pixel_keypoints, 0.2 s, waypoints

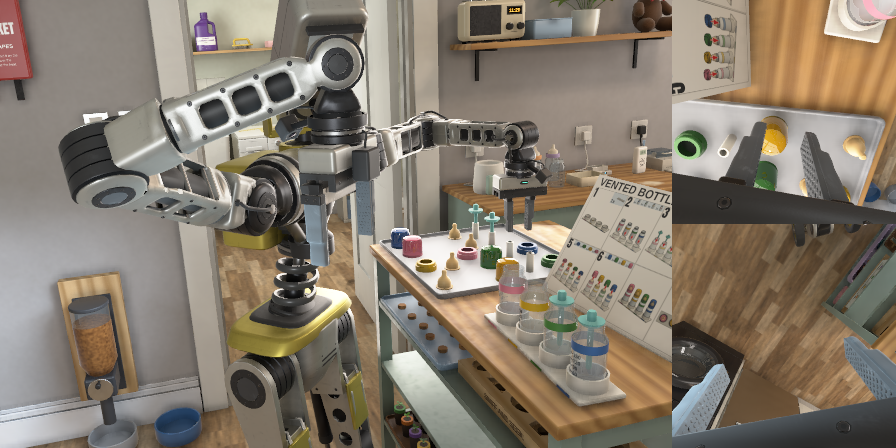R 10 19 749, 6 96 28, 48 -28 84, 110. L 423 3 1421, 6 96 28, -99 9 -11, 34. Base. Camera 598, -6 -96 -28

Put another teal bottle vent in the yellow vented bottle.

R503376500 L675420537664495537685492537 B500500500
